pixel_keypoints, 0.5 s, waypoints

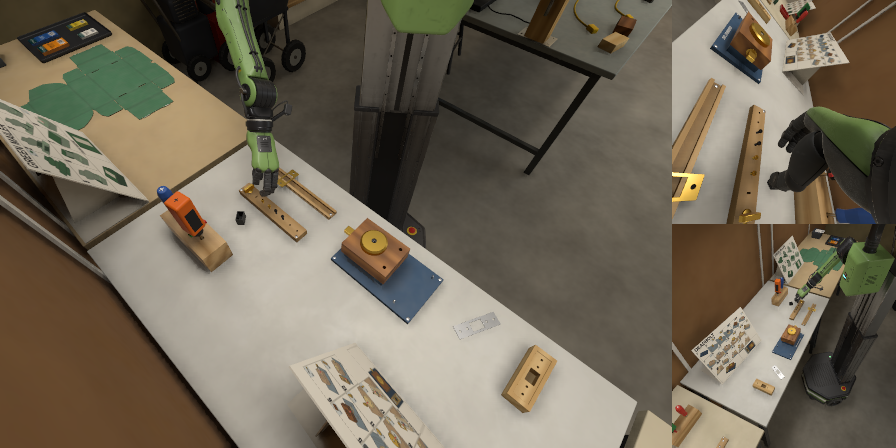R -192 -107 900, -31 62 72, 37 78 -51, 40, tips 15 19 124, 23 74 125, 6 75 125, -10 40 66. Base. Camera 806, 1 -54 -84

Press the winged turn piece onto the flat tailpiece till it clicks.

R417374577402422546418441554t500500500i500500500m500500499r500500501 B500500500
